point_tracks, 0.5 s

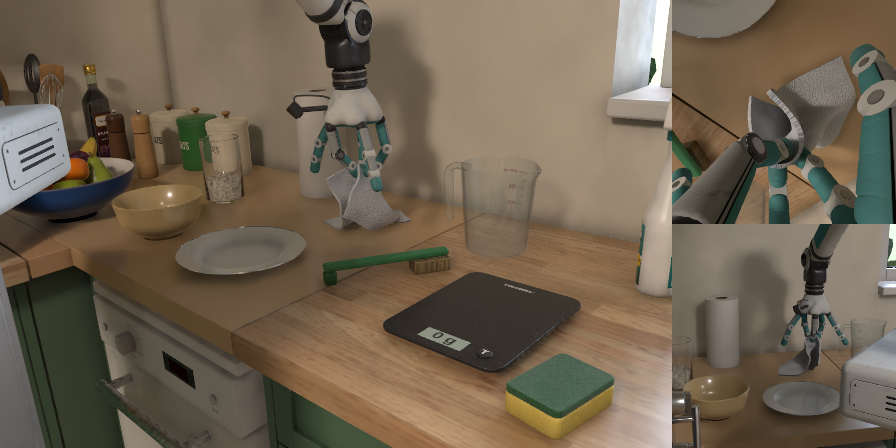R 37 -91 1089, 8 93 35, 82 -26 51, 6, tips 0 1 143, 90 -29 145, 3 13 149, -15 11 139, -100 -33 140. Camera 390, -5 -94 -32
0: (350.7, 103.2, 1.047)
1: (349.8, 172.9, 1.082)
2: (361.6, 169.6, 1.095)
3: (0.000, 0.001, 0.143)
4: (0.090, -0.029, 0.145)
5: (0.003, 0.013, 0.149)
6: (-0.015, 0.011, 0.139)
7: (-0.100, -0.033, 0.140)

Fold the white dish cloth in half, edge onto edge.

0: (353.0, 57.1, 1.054)
1: (347.7, 127.7, 1.094)
2: (369.9, 124.2, 1.103)
3: (0.000, 0.026, 0.120)
5: (-0.014, -0.020, 0.121)
6: (-0.004, 0.005, 0.133)
7: (-0.100, -0.032, 0.140)
